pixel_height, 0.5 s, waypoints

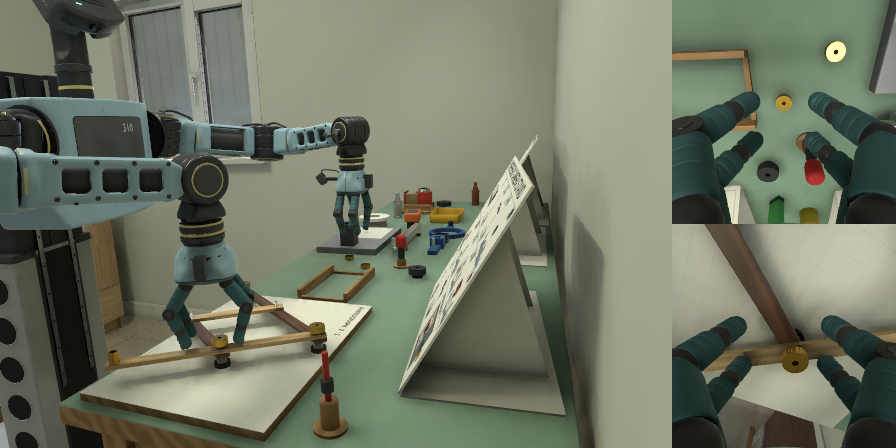R -191 280 650, 0 100 0, 100 0 10, 56, tips 19 -36 131, 19 36 131, -19 36 131, -19 -36 131. L 31 234 1117, -1 100 0, 42 0 91, 36, tips 19 26 131, 19 -26 131, -19 -26 131, -19 26 131. Base. Camera 326, -1 20 98, 100 5 0

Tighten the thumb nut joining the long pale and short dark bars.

R217330044500474500479t500512500i500489500m500488500r500511500 L353225092t500500500i500501500m500500500r500501501 B500500500
